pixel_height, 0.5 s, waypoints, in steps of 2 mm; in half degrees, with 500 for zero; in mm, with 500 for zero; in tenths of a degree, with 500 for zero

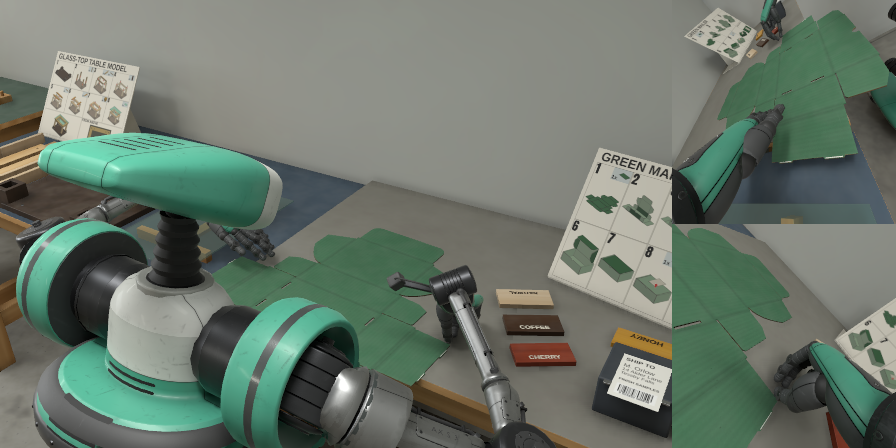R 203 813 1040, 1 100 6, 32 -6 95, 4, tips 14 37 124, 24 56 125, 6 56 125, -10 40 66, -22 39 60. L -268 809 1330, -2 100 -1, -97 -1 25, 28, tips 56 -104 74, 27 -141 100, 5 -153 102, -17 -145 97, -40 -123 85. Base. Camera 1629, -1 48 88, 100 2 0

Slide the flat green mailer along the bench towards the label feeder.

R448334406500500500504t500496501i500499500m500499500r500500500l500500500 L229257397501526498501i500498497m500500500r500500500l500500500 B500500500
